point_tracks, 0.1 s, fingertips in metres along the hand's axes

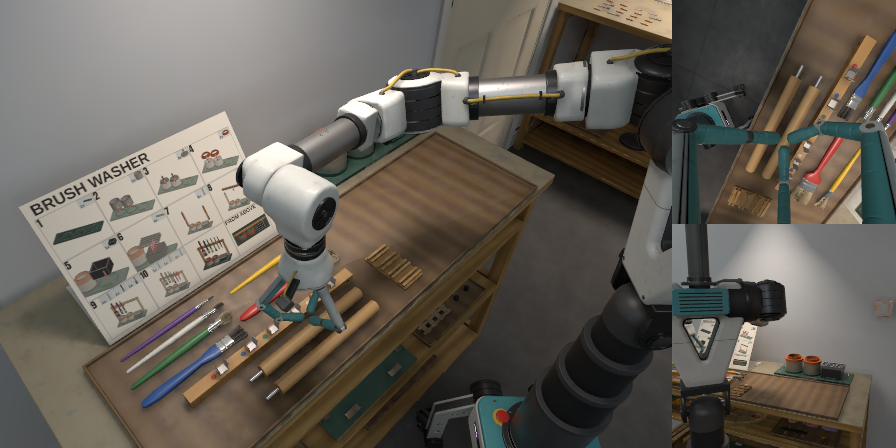R -48 174 862, -2 70 72, -66 -54 51, 11, tips 0 -12 167, 10 6 168, -10 6 167. Base. Camera 851, 2 -70 -72
0: (305.6, 280.8, 0.776)
1: (313.1, 329.1, 0.854)
2: (301.8, 317.7, 0.870)
3 thumb: (0.000, -0.012, 0.167)
4 index: (0.010, 0.006, 0.168)
5 middle: (-0.010, 0.006, 0.167)
base: (0.000, 0.000, 0.000)

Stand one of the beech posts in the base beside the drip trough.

0: (302.8, 289.0, 0.769)
1: (311.1, 336.5, 0.848)
2: (298.9, 325.2, 0.863)
3 thumb: (0.000, -0.012, 0.168)
4 index: (0.011, 0.006, 0.168)
base: (0.000, 0.000, -0.001)
